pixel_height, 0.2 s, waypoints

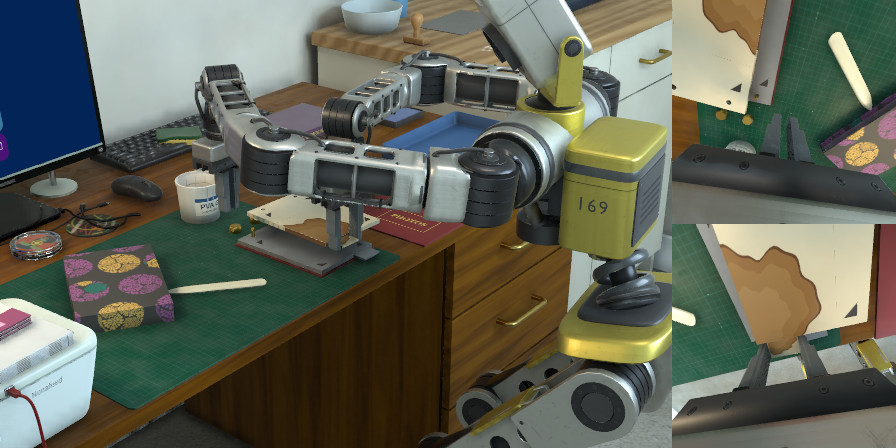R 6 786 1686, 0 100 0, 69 0 73, 39. L -191 747 1747, 0 100 0, -64 0 -77, 10. Base. Camera 843, 0 41 91, 100 1 0

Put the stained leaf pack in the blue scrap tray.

R361211065500530500490 L228201097 B500500500
